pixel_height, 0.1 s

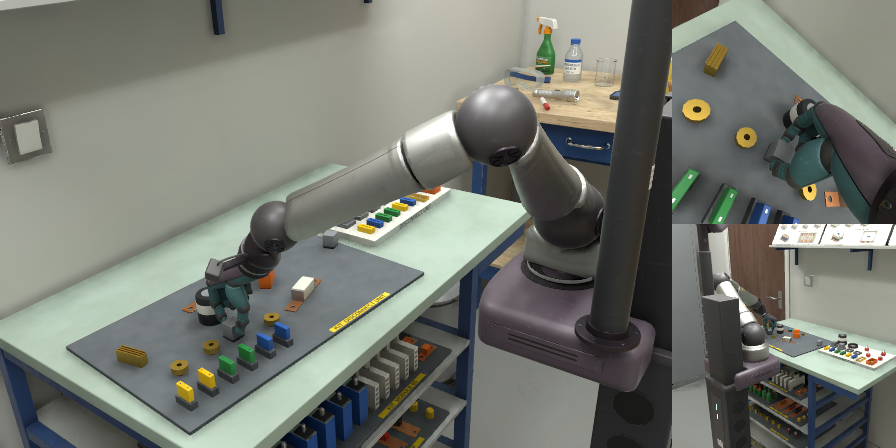R -201 619 965, 0 100 0, -76 0 65, 10, tips 15 29 124, 15 65 125, 7 44 67, -10 40 59, -21 40 54. Base. Camera 654, -2 41 91, 100 4 0

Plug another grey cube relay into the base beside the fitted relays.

R231318045500500500490t501514496i502487496m500500498r500501498l500501498
